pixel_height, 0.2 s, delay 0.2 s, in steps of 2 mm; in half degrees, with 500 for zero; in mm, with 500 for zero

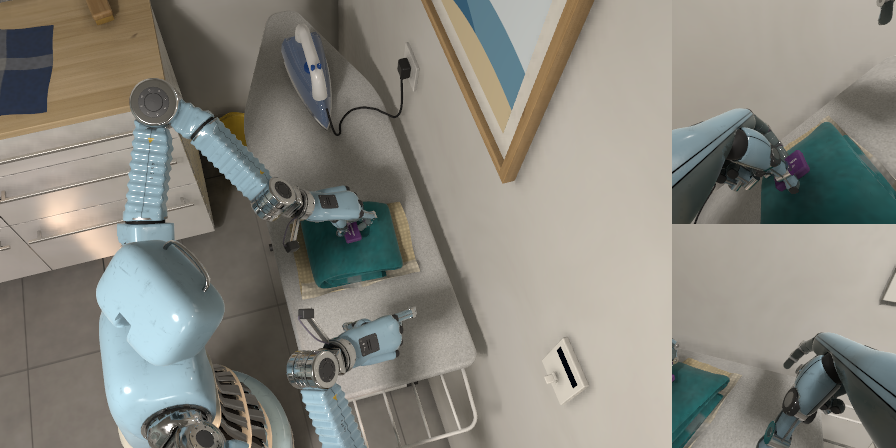R 76 1305 451, -13 87 48, 97 0 26, 73, tips 17 23 126, 16 155 128, 7 69 82, -9 63 72, -21 60 63. L 22 1363 684, -1 100 0, -96 -1 -27, 9, tips 17 -65 127, 16 -112 127, 7 -68 78, -10 -64 57, -22 -63 51. Camera 2337, -1 89 45, 100 1 0

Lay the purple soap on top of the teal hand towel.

R378318516500500500501t500501500i500500500m500501500r500500500l501500500 L350231477499500499491t499488498i502515497m501500497r500500500l501501500
